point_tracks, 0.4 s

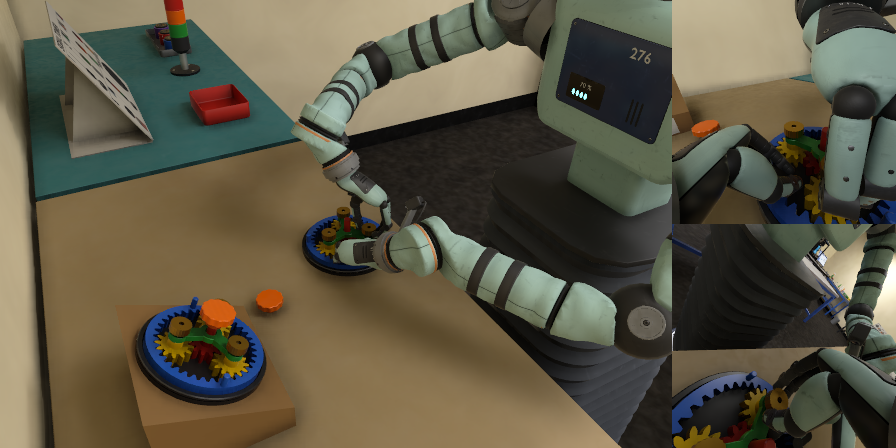R 61 7 940, 0 80 60, 86 31 -40, 20, tips 12 21 104, 18 54 105, 4 54 105. L 27 55 939, -6 17 98, 100 -4 7, 0, tips 14 -31 104, 13 -48 105, 5 -37 63. Base. Camera 620, 0 -80 -60
0: (371.8, 169.2, 0.868)
1: (358.9, 223.3, 0.948)
2: (378.8, 230.3, 0.932)
3: (0.012, 0.021, 0.104)
4: (0.018, 0.054, 0.105)
5: (0.004, 0.054, 0.105)
10: (356.9, 245.0, 0.822)
11: (355.4, 253.7, 0.940)
12: (344.3, 254.2, 0.939)
13: (0.014, -0.031, 0.104)
14: (0.013, -0.048, 0.105)
15: (0.005, -0.037, 0.063)
base: (0.000, 0.000, 0.000)

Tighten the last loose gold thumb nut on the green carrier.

0: (371.1, 169.6, 0.869)
1: (366.4, 223.5, 0.950)
2: (369.9, 231.3, 0.931)
3: (0.015, 0.034, 0.101)
4: (0.017, 0.045, 0.103)
5: (0.004, 0.051, 0.104)
10: (356.6, 249.4, 0.828)
11: (356.5, 258.1, 0.947)
12: (343.2, 258.8, 0.945)
13: (0.003, -0.027, 0.104)
14: (0.011, -0.052, 0.106)
15: (0.004, -0.037, 0.063)
